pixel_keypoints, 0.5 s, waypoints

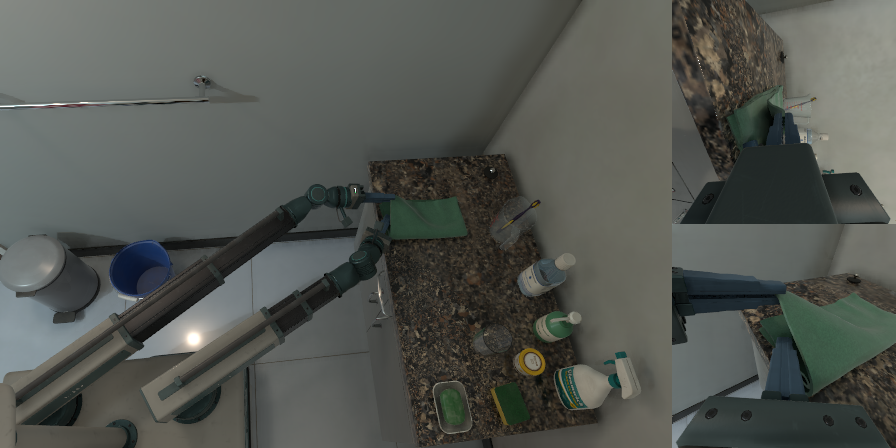R 162 -16 1344, 37 -54 76, 89 43 -14, 0. L 168 -81 1315, 96 -1 29, 25 -45 -86, 3. Camera 2075, 7 -44 -90

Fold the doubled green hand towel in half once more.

R539523500546488501554494500 L516457501553456505552459499
